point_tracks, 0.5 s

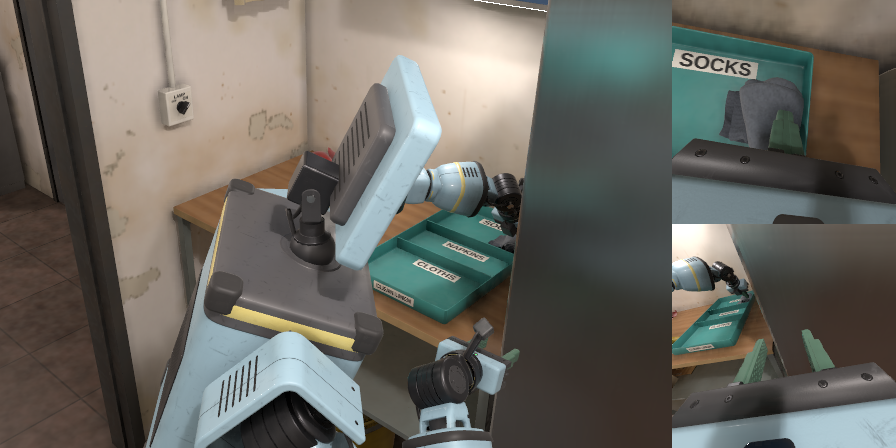R 281 218 1252, 61 -12 79, 78 30 -56, 50. L 493 38 1880, 41 55 73, 68 35 -65, 0. Base. Camera 969, 0 -88 -47
0: (464.3, 367.5, 1.158)
1: (478.6, 340.6, 1.272)
2: (514.8, 356.5, 1.233)
10: (512.9, 211.8, 1.792)
11: (526.9, 238.8, 1.873)
12: (520.4, 236.0, 1.886)
base: (0.000, 0.000, 0.000)

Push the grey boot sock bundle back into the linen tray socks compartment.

0: (464.1, 367.4, 1.158)
1: (478.5, 340.5, 1.272)
2: (514.7, 356.4, 1.233)
10: (500.1, 208.1, 1.813)
11: (514.5, 235.0, 1.894)
12: (508.0, 232.2, 1.907)
